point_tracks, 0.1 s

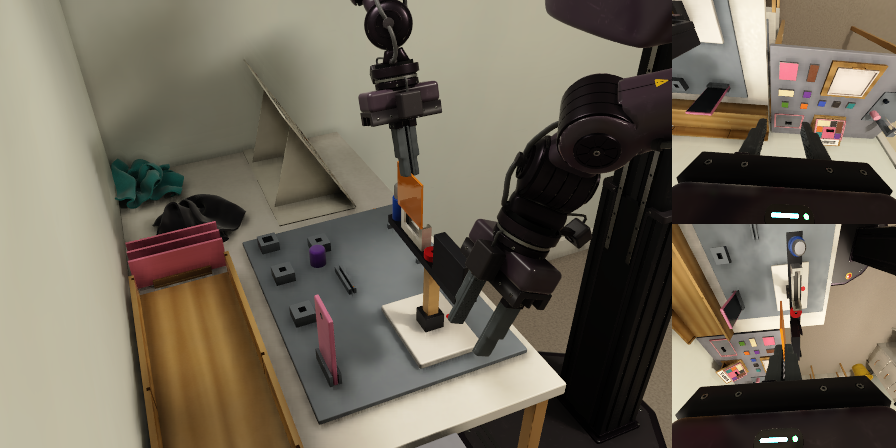R 111 -85 903, 17 96 24, 94 -23 25, 2. L 161 125 708, -34 85 40, 34 51 -79, 48. Base. Camera 777, -6 -83 -56
0: (396.4, 86.6, 0.874)
1: (401.3, 168.2, 0.900)
2: (414.5, 165.2, 0.905)
10: (517.4, 243.7, 0.660)
11: (486.1, 347.7, 0.681)
12: (456.1, 310.5, 0.735)
base: (0.000, 0.000, 0.000)

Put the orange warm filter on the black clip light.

0: (420.2, 89.8, 0.840)
1: (425.4, 174.3, 0.866)
2: (437.7, 171.4, 0.871)
10: (517.5, 244.2, 0.660)
11: (486.2, 348.2, 0.680)
12: (456.2, 310.9, 0.735)
